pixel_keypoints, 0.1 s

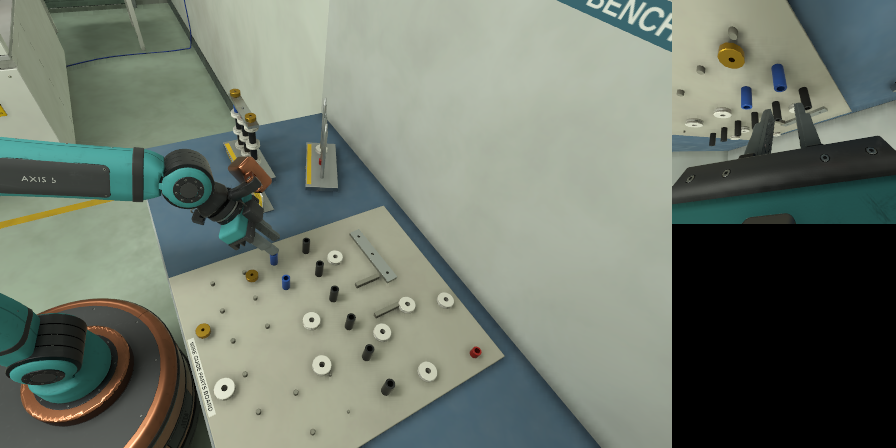R -136 39 765, 55 53 65, -4 -76 65, 28. Base. Camera 701, 10 -65 -75

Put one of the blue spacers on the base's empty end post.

R395483505435541505437515505 B500500500
